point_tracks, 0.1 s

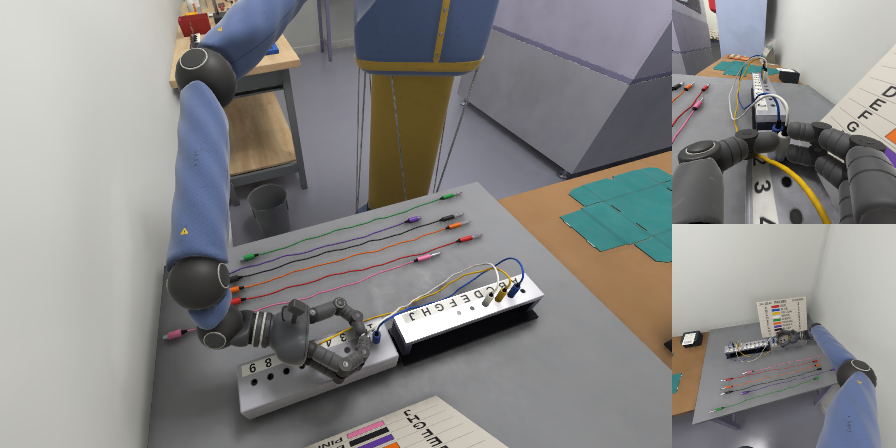R 56 216 565, 97 15 16, 2 66 -75, 7, tips 0 -16 158, 15 13 159, -15 13 160. Base. Camera 652, -5 -68 -73
0: (301.4, 332.2, 0.545)
1: (364.3, 331.4, 0.575)
2: (365.7, 345.1, 0.555)
3: (0.000, -0.016, 0.158)
4: (0.015, 0.013, 0.159)
5: (-0.015, 0.013, 0.160)
base: (0.000, 0.000, 0.000)

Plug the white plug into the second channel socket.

0: (300.3, 332.4, 0.546)
1: (363.3, 333.4, 0.573)
2: (364.3, 343.5, 0.558)
3: (0.000, -0.011, 0.155)
4: (0.015, 0.010, 0.158)
5: (-0.015, 0.009, 0.158)
